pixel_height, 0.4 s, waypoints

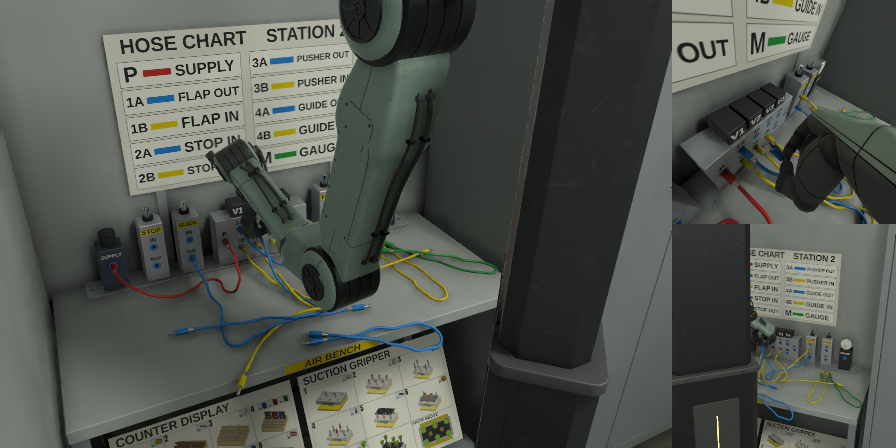R -172 625 1149, -30 94 15, 75 14 65, 0, tips 20 48 127, 24 67 133, 8 55 76, -14 52 67. Base. Camera 733, 0 46 89, 100 0 0

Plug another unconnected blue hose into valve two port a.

R257235107500500500501t504512495i504484489m500500500r500500500 B500500500
